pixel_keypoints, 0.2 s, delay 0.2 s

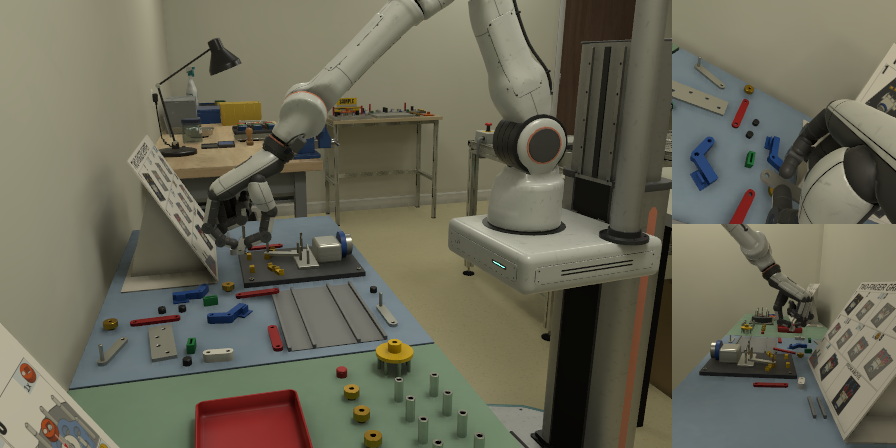R -183 48 1115, 3 98 21, -100 4 -6, 1, tips 24 50 155, 26 81 157, 9 64 89, -15 61 80, -31 59 72. Base. Camera 1264, -2 -96 -28

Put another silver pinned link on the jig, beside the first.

R404434516412523517404524515t502512494i501490495m500500500r500500500l501499501 B500500500
